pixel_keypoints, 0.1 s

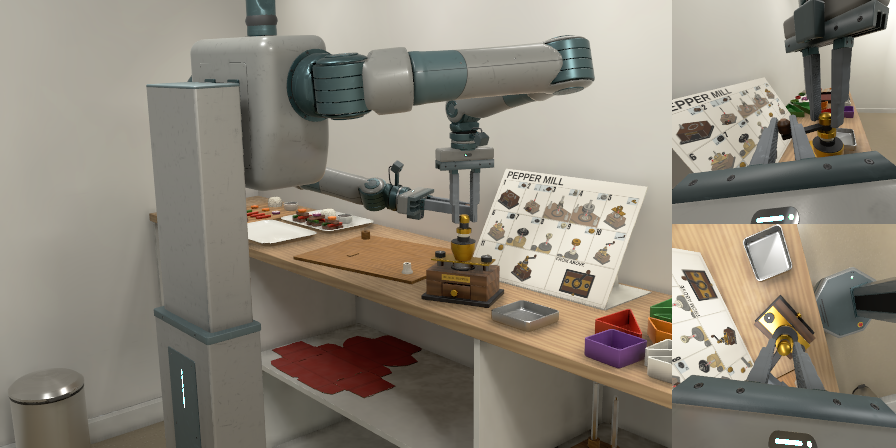R 305 -16 1881, 4 98 22, -99 7 -15, 33. L 328 -36 1955, 88 16 -45, -47 21 -86, 22. Base. Camera 607, -3 -97 -22

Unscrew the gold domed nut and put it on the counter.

R627414500638489493616488507 L586466500629478503633475497 B500500500
